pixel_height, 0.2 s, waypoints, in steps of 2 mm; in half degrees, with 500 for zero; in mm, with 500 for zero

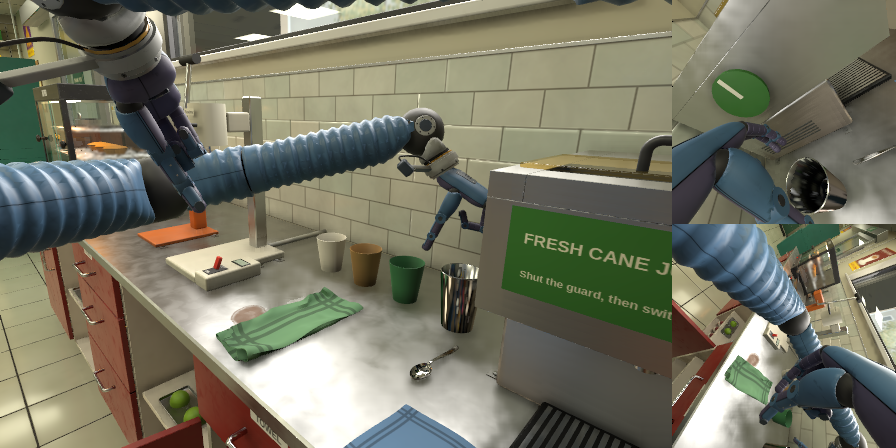R -160 91 436, 39 91 17, -41 0 91, 13, tips 17 22 144, 15 64 142, 6 35 80, -9 32 71. L 238 244 688, 0 100 0, -90 0 44, 116, tips 15 26 139, 23 -110 143, 6 -107 142, -9 -31 71. Camera 1301, 0 27 96, 100 -1 0

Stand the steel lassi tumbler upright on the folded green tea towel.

R193194605500500500499t499497499i500500500m501500500r500500500 L461258520500500500494t500495502i500504500m500504500r500500500
